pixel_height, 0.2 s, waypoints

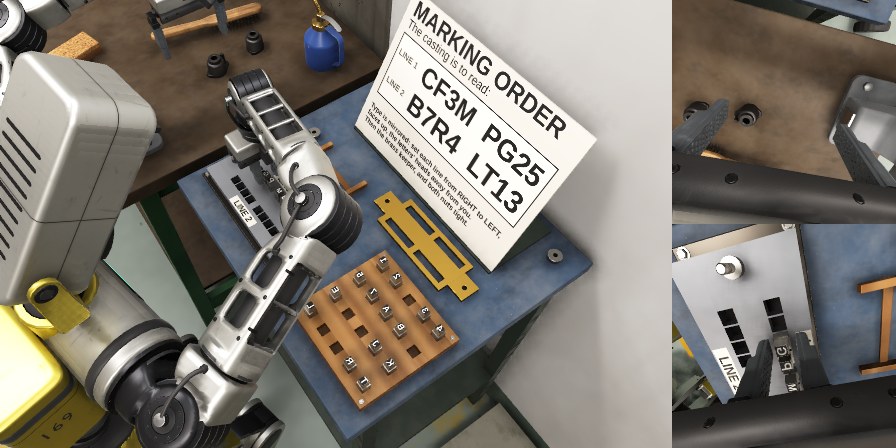R -145 870 661, 0 100 0, 83 0 56, 26. L -283 749 890, 0 100 0, -83 0 -56, 110. Base. Camera 912, -2 85 53, 100 2 0

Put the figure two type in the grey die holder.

R265166063500500500499 L194038164 B500500500
